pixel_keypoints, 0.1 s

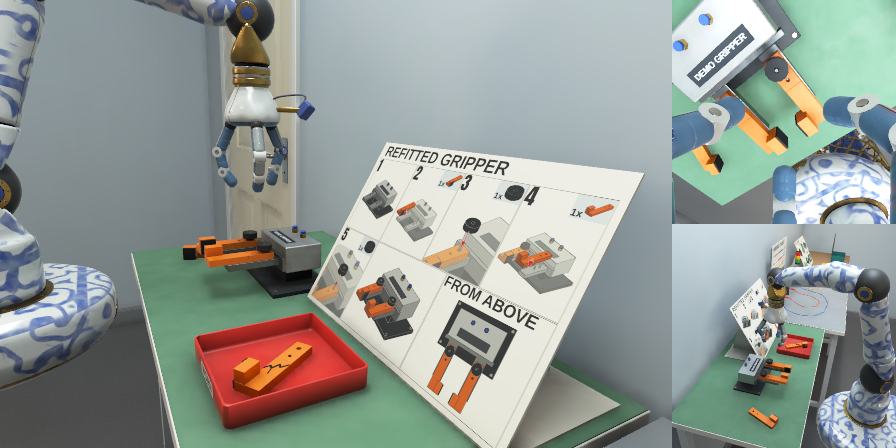R -138 -74 746, -2 97 24, -65 17 -74, 59, tips 0 -38 146, 32 19 146, -32 19 146. Base. Camera 1165, 2 -97 -24

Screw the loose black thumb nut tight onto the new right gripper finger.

done
